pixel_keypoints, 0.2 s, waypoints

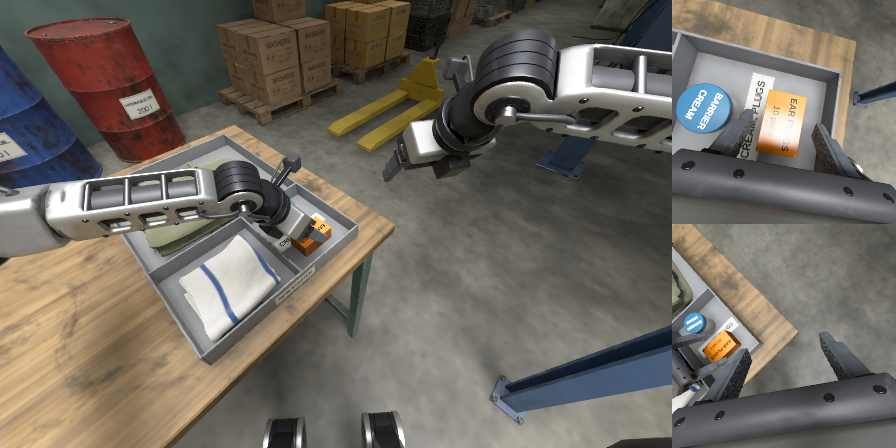R 135 -93 437, -13 19 97, 97 -19 17, 85. L -61 7 543, 36 28 89, 73 51 -45, 73. Base. Head -3 49. Camera 472, 0 -66 -75

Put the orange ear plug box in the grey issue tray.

L433464449484514456452477464 B500500500
